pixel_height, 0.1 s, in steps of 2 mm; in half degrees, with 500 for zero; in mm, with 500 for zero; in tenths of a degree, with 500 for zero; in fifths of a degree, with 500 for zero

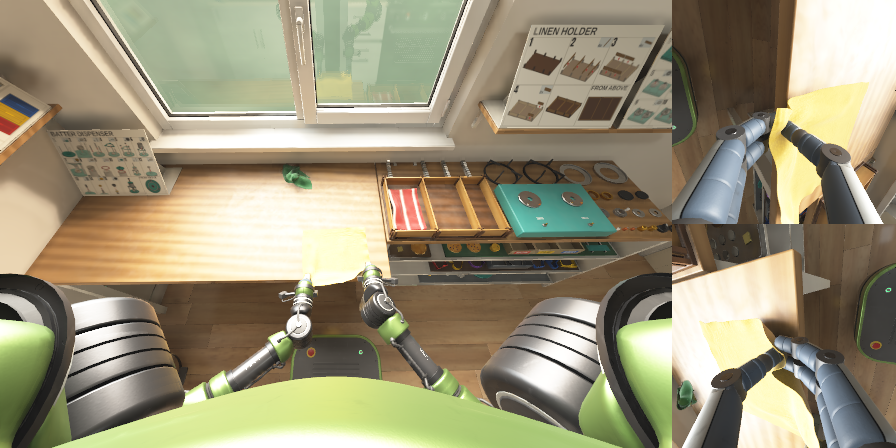R 116 816 284, 0 90 43, -1 43 -90, 0, tips 0 -7 145, 12 -1 146, -12 0 146. L -102 842 261, 0 83 56, 0 -56 83, 0, tips 0 4 146, 12 -6 147, -12 -6 147. Base. Head 0 58. Camera 1651, 0 85 53, 100 0 0

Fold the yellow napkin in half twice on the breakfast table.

R366274417500500500501t500528482i500478487m500477486 L308282405499500500500t500470479i500526485m500525486 B500500500
